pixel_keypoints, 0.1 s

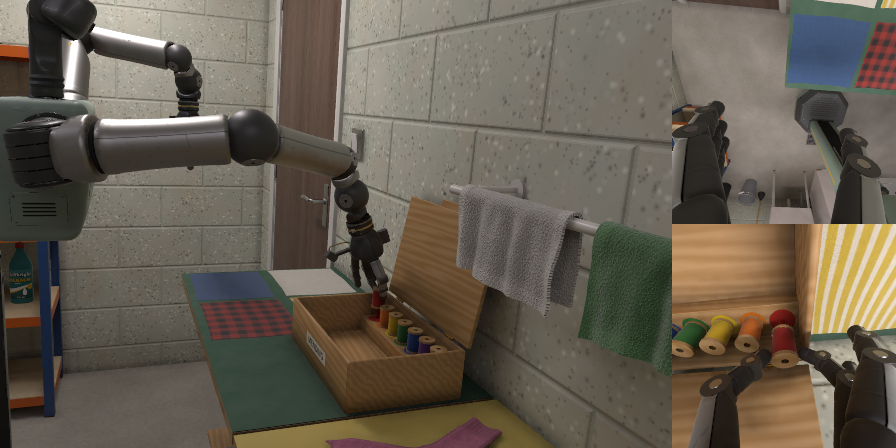R 98 150 1348, 27 91 30, -32 -21 92, 30, tips 0 -24 145, 23 78 145, 0 24 146, -23 78 145. L -437 -184 1708, -6 98 20, 33 20 -92, 126, tips 0 76 145, 23 -74 147, 0 -74 147, -23 -74 147. Base. Camera 527, 6 -98 -20

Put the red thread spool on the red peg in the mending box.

R528525500546600496536588504t500494500i500507497m500506500r500508496 L353344500355410500350402500 B500500500
